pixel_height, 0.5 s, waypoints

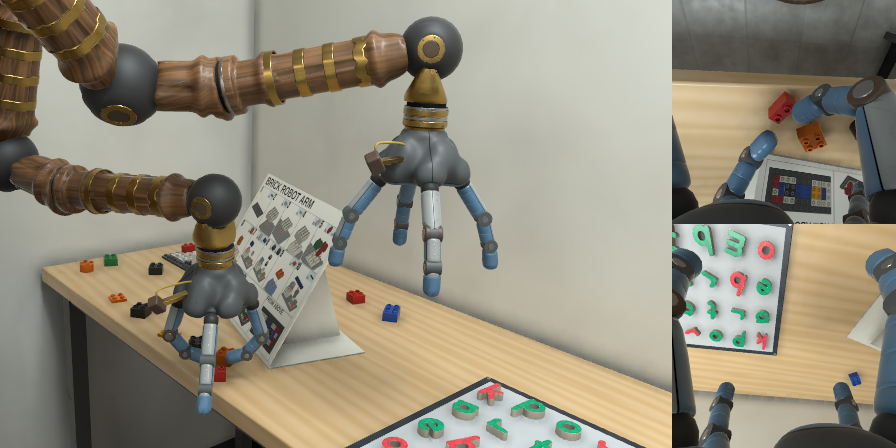R 124 272 891, 0 100 0, -9 0 100, 195, tips 0 -110 179, 109 0 179, 0 109 179, -109 0 179. L -172 506 1011, 0 99 12, -100 0 -4, 29, tips 0 25 163, 145 0 159, 0 -25 163, -144 0 160. Base. Camera 540, 1 25 97, 100 -5 0

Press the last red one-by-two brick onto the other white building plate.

R413256268500500501500t500500500 L216344063487492499503t500501500i501500499m501499500r496500496 B500500500
